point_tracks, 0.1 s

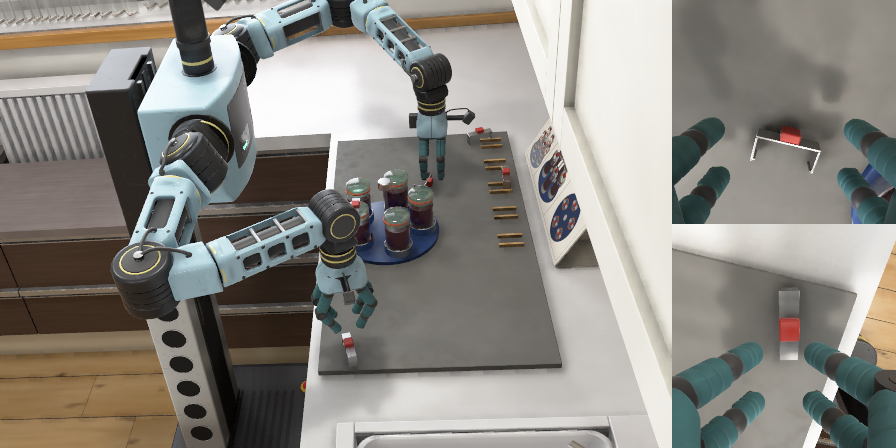R 18 163 1433, 10 80 60, -98 19 -9, 25, tips 19 -21 131, 19 21 131, -19 21 131, -19 -21 131. L 217 -138 1826, 9 80 59, -13 60 -79, 75, tips 18 46 131, 19 -46 131, -19 -46 131, -19 45 131. Base. Camera 1064, -9 -80 -59
0: (338.7, 263.2, 1.362)
1: (357.9, 313.1, 1.435)
2: (332.7, 318.3, 1.431)
3: (0.019, -0.021, 0.131)
4: (0.019, 0.021, 0.131)
5: (-0.019, 0.021, 0.131)
6: (-0.019, -0.021, 0.131)
10: (430.8, 114.1, 1.755)
11: (431.4, 173.1, 1.788)
12: (432.8, 150.0, 1.863)
13: (0.018, 0.046, 0.131)
14: (0.019, -0.046, 0.131)
15: (-0.019, -0.046, 0.131)
16: (-0.019, 0.045, 0.131)
base: (0.000, 0.000, 0.000)

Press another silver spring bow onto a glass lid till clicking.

0: (338.8, 263.3, 1.362)
1: (358.0, 313.1, 1.435)
2: (332.8, 318.3, 1.431)
4: (0.019, 0.020, 0.131)
10: (431.2, 114.4, 1.749)
11: (427.3, 173.3, 1.785)
12: (437.3, 150.4, 1.856)
16: (-0.019, 0.046, 0.131)
